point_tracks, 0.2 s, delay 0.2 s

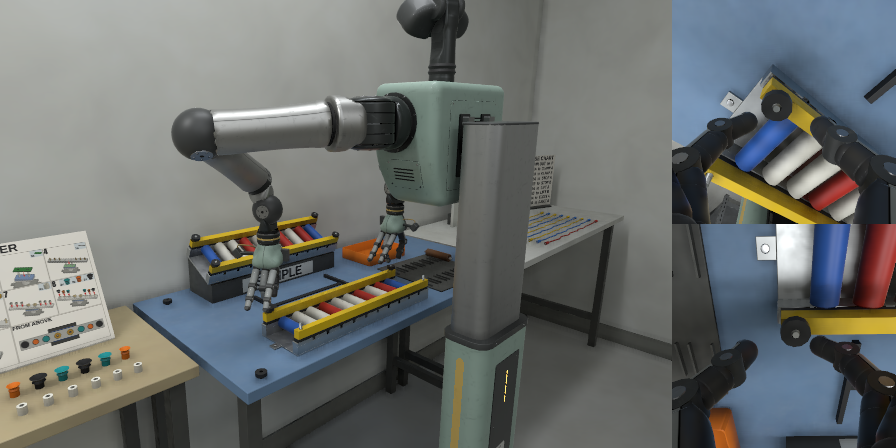R 194 108 1552, 0 97 23, -68 17 -71, 40, tips 0 -30 145, 23 102 129, 0 28 147, -23 99 132. L -173 190 1217, 0 97 23, 19 -23 95, 40, tips 0 30 145, 23 -103 129, 0 -28 146, -23 -102 130. Base. Camera 579, 0 -97 -23
0: (393.7, 220.4, 1.524)
1: (397.7, 253.2, 1.573)
2: (387.2, 257.0, 1.531)
3: (0.000, -0.030, 0.145)
4: (0.023, 0.102, 0.129)
5: (0.000, 0.028, 0.147)
6: (-0.023, 0.099, 0.132)
10: (267.9, 251.3, 1.189)
11: (273.0, 290.7, 1.246)
12: (265.6, 299.3, 1.188)
13: (0.000, 0.030, 0.145)
14: (0.023, -0.103, 0.129)
15: (0.000, -0.028, 0.146)
16: (-0.023, -0.102, 0.130)
base: (0.000, 0.000, 0.000)

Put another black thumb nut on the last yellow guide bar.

0: (416.4, 214.6, 1.584)
1: (420.1, 246.5, 1.632)
2: (409.5, 249.8, 1.592)
4: (0.023, 0.102, 0.130)
6: (-0.023, 0.103, 0.128)
10: (294.3, 242.0, 1.255)
11: (297.4, 279.9, 1.311)
12: (292.7, 287.5, 1.253)
14: (0.023, -0.102, 0.130)
16: (-0.023, -0.103, 0.129)
